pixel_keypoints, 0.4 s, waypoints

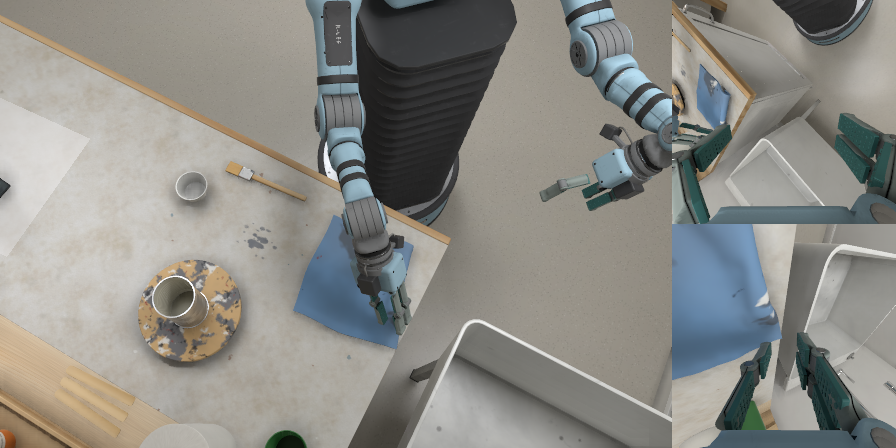R 104 174 1031, 25 79 55, 82 13 -55, 32. L 431 -47 1040, -49 38 78, 85 2 52, 120. Camera 1998, 0 -34 -94

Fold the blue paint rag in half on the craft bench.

R515494515519551530543559535 L783418500749464500702459500
